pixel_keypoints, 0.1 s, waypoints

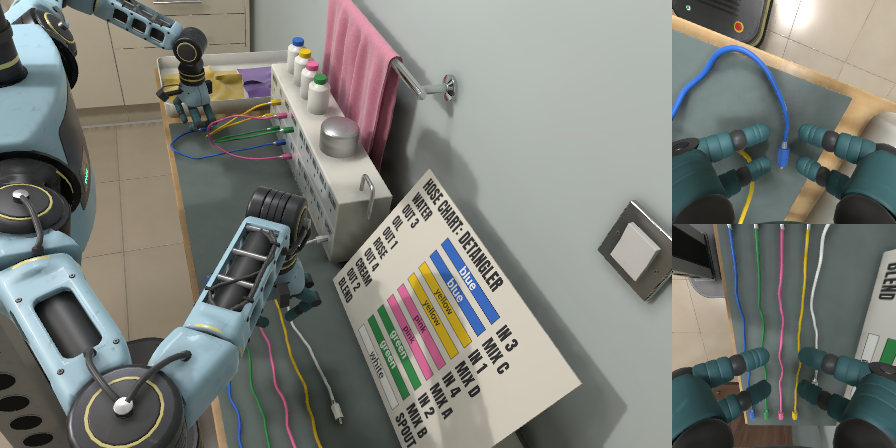R -100 147 817, -10 71 69, 94 -17 31, 24, tips 19 -20 109, 19 20 109, -19 20 109, -19 -20 109. L -364 -249 1323, -14 73 68, -61 -60 52, 24, tips 19 20 109, 19 -20 109, -19 -20 109, -19 19 109. Base. Camera 1590, 10 -71 -69

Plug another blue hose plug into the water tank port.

R440562500423640500452631501t500500500i500501499m500500500r500499499 L358293501357348503364363499t500500500i500499500m500500500r500500500 B500500500
